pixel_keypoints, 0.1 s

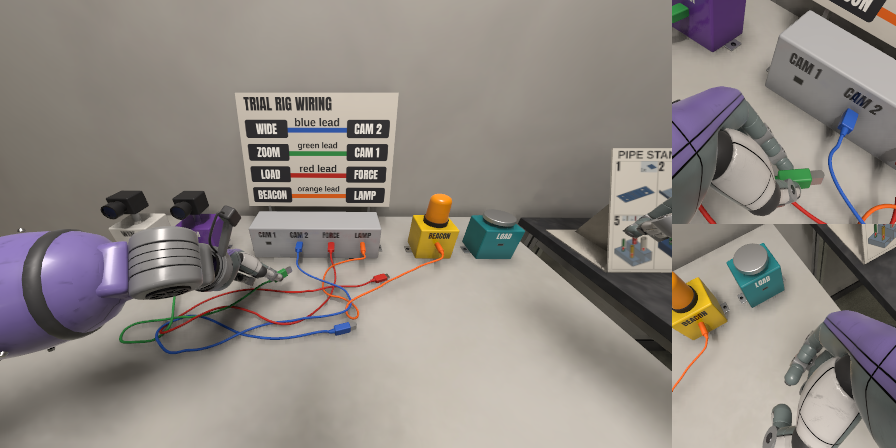R 346 15 262, -66 61 44, 62 11 78, 10, tips 17 29 106, 18 65 108, 6 43 74, -10 40 66. L -127 105 464, 67 43 60, 63 11 -77, 0, tips 14 -36 124, 16 -58 125, 7 -45 63, -10 -43 55. Base. Camera 393, 0 -85 -52

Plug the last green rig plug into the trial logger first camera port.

R902406499798517506789518493t500500499i500500499m500500500r500500500 L378543526437568527434568515t503479491i504521491m500500501r500500500 B500500500
